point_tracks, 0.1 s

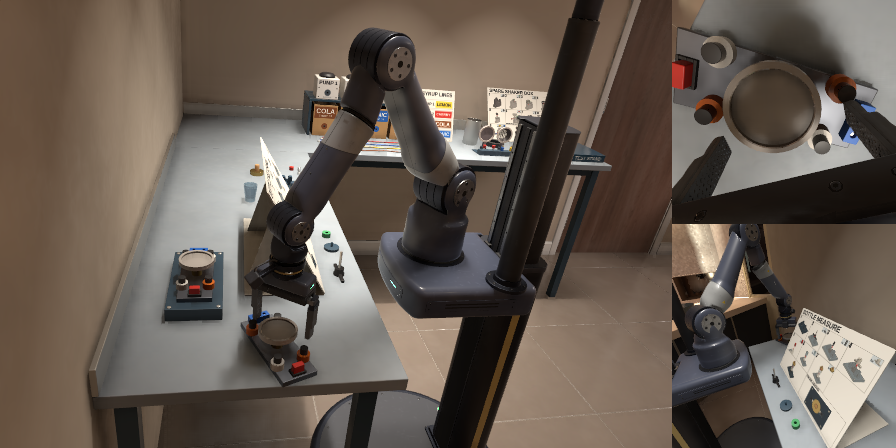R -108 199 1010, -11 89 43, -91 -27 32, 110. Base. Camera 676, 11 -90 -43
0: (285.7, 270.6, 0.958)
1: (310.3, 331.8, 0.989)
2: (254.4, 310.6, 1.030)
base: (0.000, 0.000, 0.000)

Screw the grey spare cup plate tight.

0: (285.9, 272.2, 0.958)
1: (310.4, 333.3, 0.990)
2: (254.6, 312.1, 1.031)
